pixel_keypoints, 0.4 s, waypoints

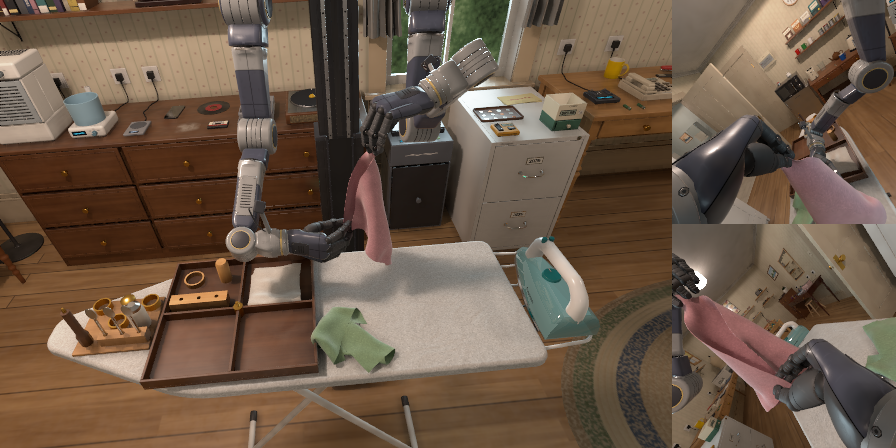R 19 2 943, 74 -40 54, 67 45 -59, 5, tips 15 35 124, 21 55 126, 4 55 125, -13 53 122, -28 57 109. L 74 -161 812, -37 78 51, 90 15 42, 0, tips 13 -44 125, 22 -50 126, 4 -53 126, -13 -47 121, -27 -49 110. Base. Camera 1649, -5 -77 -64

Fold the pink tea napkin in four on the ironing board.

R467532499504497498509502502t500506500i500492499m500492500r500495499l500493500 L562296500t505478492i498510496m500506497r500500500l500500500
